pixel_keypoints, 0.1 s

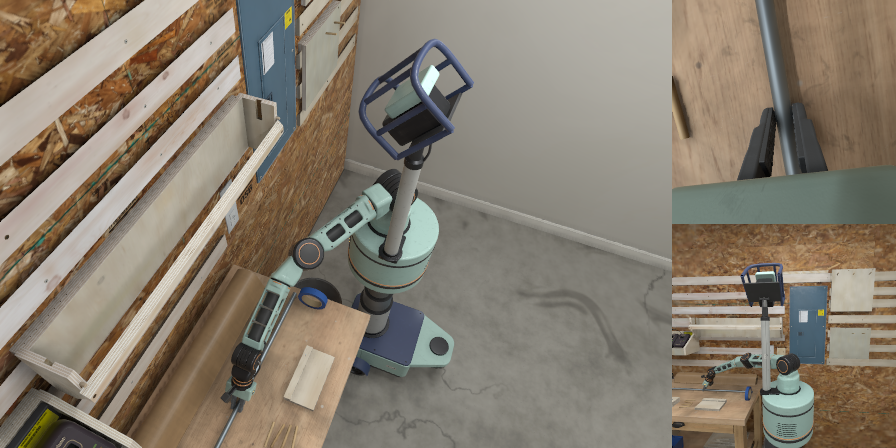R -333 624 1556, -23 89 39, -93 -32 18, 17. Camera 1642, 5 -61 -79

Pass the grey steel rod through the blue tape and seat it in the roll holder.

R404731485402774486396771484
